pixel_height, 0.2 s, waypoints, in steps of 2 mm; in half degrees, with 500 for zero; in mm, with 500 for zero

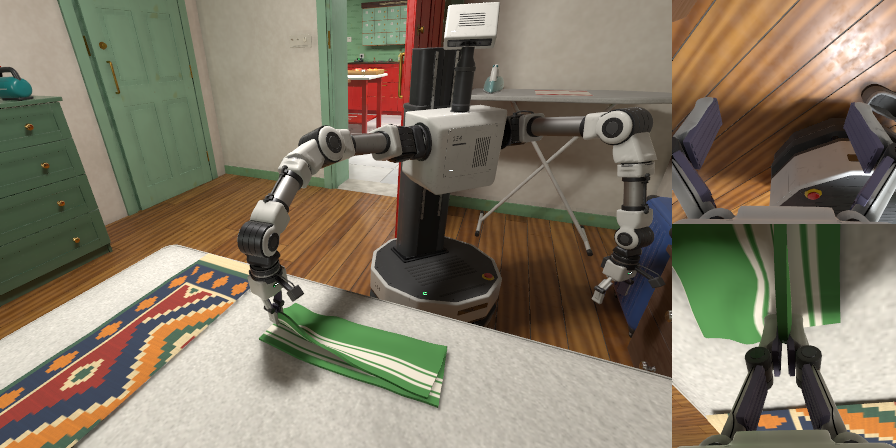R -158 560 640, 5 100 7, -63 9 -77, 3. L 836 715 865, 0 100 0, -94 0 -33, 96. Camera 1122, -1 45 89, 100 3 0

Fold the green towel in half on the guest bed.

R275319274500484500497 L608297203500500500500
